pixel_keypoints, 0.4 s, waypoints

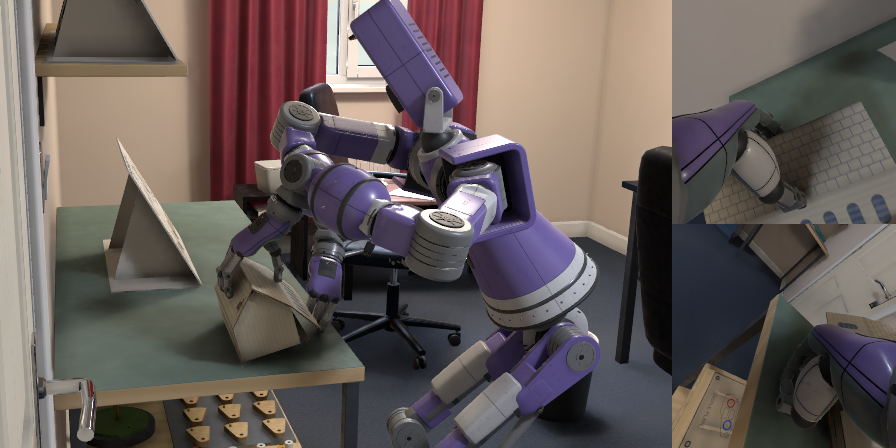R -35 205 1768, -27 94 20, 5 22 -97, 0, tips 16 42 106, 19 51 108, 7 45 63, -10 43 55. L -147 103 1687, 5 89 45, 94 -20 29, 78, tips 15 -5 125, 21 -97 124, 5 -100 124, -12 -101 120. Base. Camera 1460, 3 -97 -25

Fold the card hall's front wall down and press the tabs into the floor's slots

R482571494465656496465663492t502508496i502491494m500500500r500500501 L416503503446580502402598505t500497500i499509501m499511501r499504501 B499500500
